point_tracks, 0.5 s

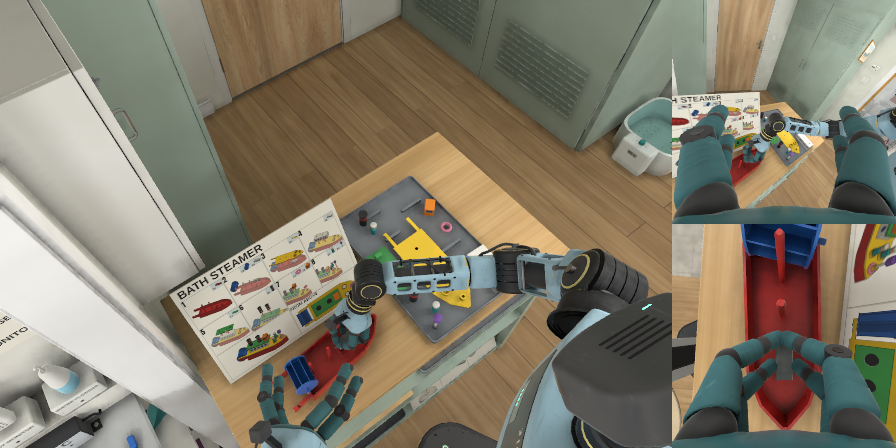R 17 277 1215, -25 72 65, -65 -62 44, 0, tips 19 -6 128, 19 3 127, -19 15 131, -19 -14 131. L -38 228 743, 21 -73 65, 89 -13 -43, 112, tips 19 66 131, 19 -66 131, -19 -66 131, -19 66 131. Base. Camera 1241, -6 -53 -85
0: (355.7, 307.5, 1.137)
1: (344.8, 340.8, 1.211)
2: (339.3, 334.8, 1.220)
3: (0.019, -0.006, 0.128)
4: (0.019, 0.003, 0.127)
5: (-0.019, 0.015, 0.131)
6: (-0.019, -0.014, 0.131)
10: (286.9, 461.7, 0.665)
11: (349.7, 377.7, 0.715)
12: (271.8, 377.1, 0.772)
13: (0.019, 0.066, 0.131)
14: (0.019, -0.066, 0.131)
15: (-0.019, -0.066, 0.131)
16: (-0.019, 0.066, 0.131)
base: (0.000, 0.000, 0.000)

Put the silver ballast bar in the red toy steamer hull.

0: (354.0, 310.0, 1.143)
1: (343.3, 343.1, 1.217)
2: (337.8, 337.2, 1.225)
3: (0.019, 0.015, 0.114)
4: (0.019, -0.028, 0.101)
5: (-0.019, -0.028, 0.098)
6: (-0.019, 0.029, 0.098)
10: (287.2, 461.6, 0.665)
11: (350.0, 377.6, 0.715)
12: (272.0, 376.9, 0.772)
